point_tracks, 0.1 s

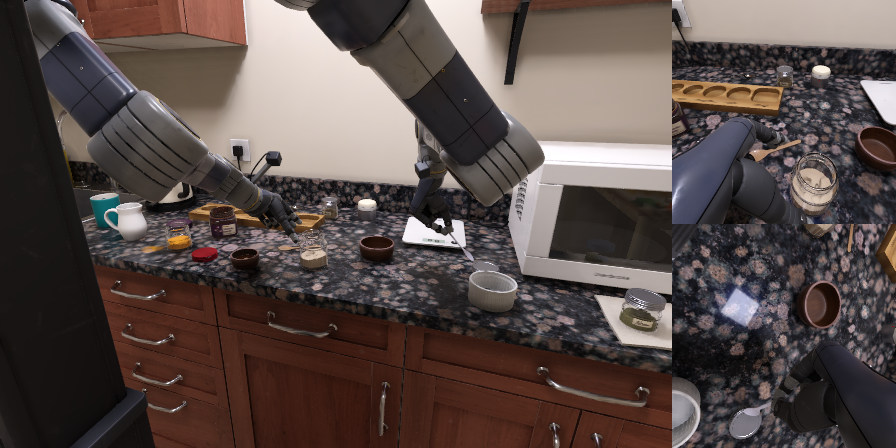R 249 12 826, 64 74 19, -65 39 65, 0, tips 15 39 124, 17 51 125, 7 45 62, -10 43 56, -22 42 51. L -100 13 871, 59 73 33, 9 35 -93, 92, tips 16 8 124, 24 -98 127, 6 -101 126, -10 -41 66, -21 -39 60. Base. Camera 409, -1 -94 -35
0: (412.6, 188.2, 0.803)
1: (448.1, 226.5, 0.819)
2: (440.7, 229.9, 0.832)
3: (0.015, 0.039, 0.124)
4: (0.017, 0.051, 0.125)
5: (0.007, 0.045, 0.062)
6: (-0.010, 0.043, 0.056)
7: (-0.022, 0.042, 0.051)
10: (260.5, 190.1, 0.831)
11: (293.0, 237.3, 0.819)
12: (293.8, 220.2, 0.923)
13: (0.016, 0.008, 0.124)
14: (0.024, -0.098, 0.127)
15: (0.006, -0.101, 0.126)
16: (-0.010, -0.041, 0.066)
17: (-0.021, -0.039, 0.060)
base: (0.000, 0.000, 0.000)

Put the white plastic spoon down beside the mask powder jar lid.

0: (413.1, 191.0, 0.804)
1: (447.9, 229.6, 0.821)
2: (440.5, 232.7, 0.835)
3: (0.017, 0.047, 0.121)
4: (0.018, 0.044, 0.122)
5: (0.007, 0.045, 0.063)
7: (-0.022, 0.042, 0.050)
10: (260.6, 190.1, 0.830)
11: (293.1, 237.3, 0.818)
12: (293.9, 220.2, 0.923)
13: (0.016, 0.008, 0.125)
14: (0.024, -0.101, 0.126)
15: (0.006, -0.100, 0.126)
16: (-0.010, -0.041, 0.065)
